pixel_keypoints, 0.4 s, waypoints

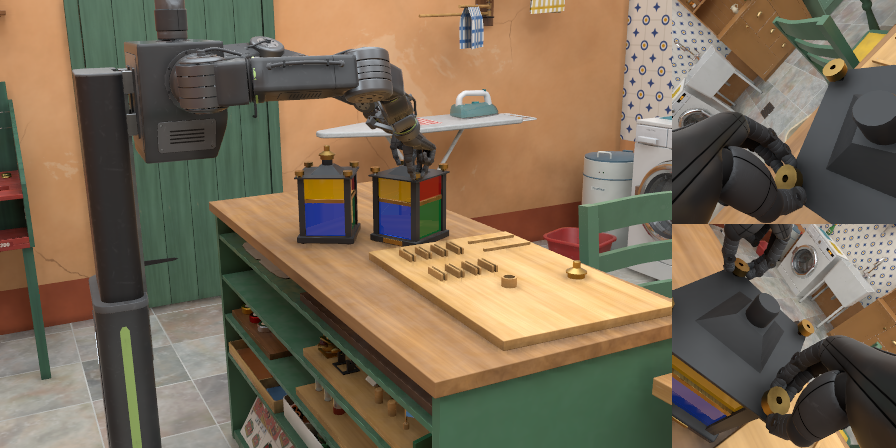R 196 -122 1862, 3 97 25, 68 -20 71, 16, tips 9 26 104, 20 55 105, 5 53 105, -8 34 51, -18 33 46. L 181 -168 2032, 1 96 26, -96 9 -27, 18, tips 13 -25 104, 20 -54 105, 5 -56 105, -8 -34 51, -18 -33 46. Base. Camera 572, -3 -96 -26

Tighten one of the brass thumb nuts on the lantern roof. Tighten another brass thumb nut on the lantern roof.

R577351500574423508583423494t507512497i499494498m500496498r500500498l500501498 L567337500563404506570404495t500489497i499505499m500506498r500500498l500499498
